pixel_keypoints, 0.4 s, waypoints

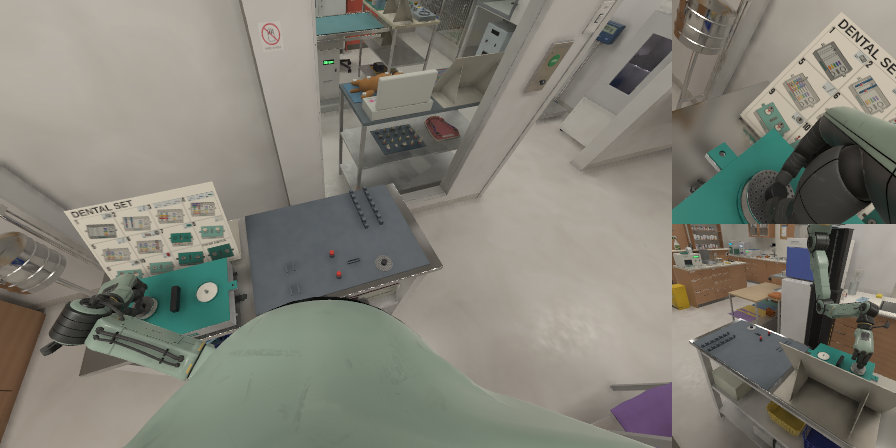R -585 238 729, -2 55 84, -53 -72 46, 6, tips 20 39 148, 21 73 150, 8 54 76, -13 51 68. Base. Camera 1699, 0 -57 -82

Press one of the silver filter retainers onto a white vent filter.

R275599509304623510304615504t503519494i503481493m500500501r500500500
